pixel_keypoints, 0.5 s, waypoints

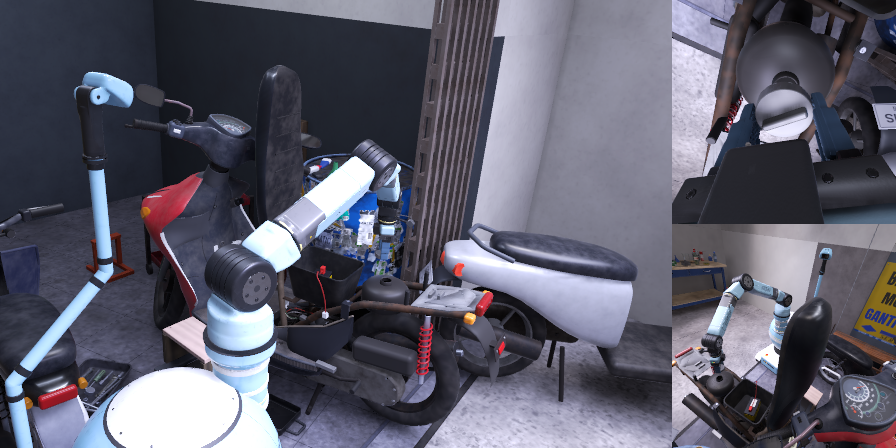R 176 108 2131, -7 92 38, -3 -39 92, 54. Camera 1674, 7 -92 -39

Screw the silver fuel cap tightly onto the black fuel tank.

R553518510551567512549555507
